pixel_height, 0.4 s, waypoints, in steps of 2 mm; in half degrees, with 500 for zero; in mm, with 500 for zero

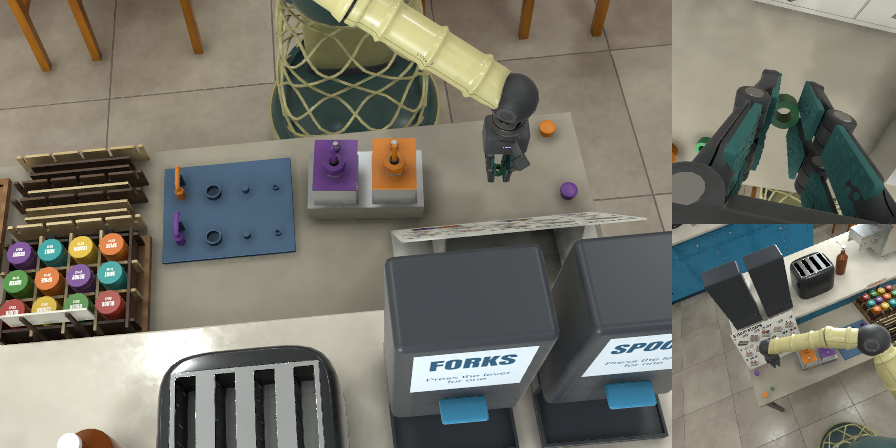R 252 1382 824, 1 100 -1, -100 1 1, 17. Camera 2289, -5 89 45, 100 5 0

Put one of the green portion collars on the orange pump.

R441147499501500501493
